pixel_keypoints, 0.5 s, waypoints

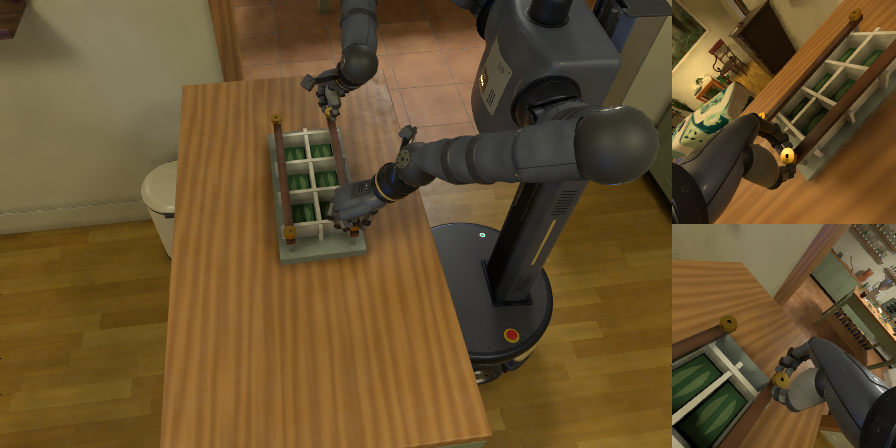R -13 -262 1263, 0 61 79, -42 -72 55, 18, tips 16 30 124, 24 63 126, 7 63 125, -10 43 56, -22 42 51. L 33 -2 1061, 1 61 80, 99 10 -8, 18, tips 14 -28 124, 24 -62 125, 6 -61 125, -10 -43 56, -22 -42 51. Base. Camera 930, 0 -61 -79

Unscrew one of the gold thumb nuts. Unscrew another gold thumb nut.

R494266500498334505491327496t497512496i499493498m500493498r500499500l500500500 L517434502522495504510498498t505486496i499505498m500502499r500501500l500500500 B500500500
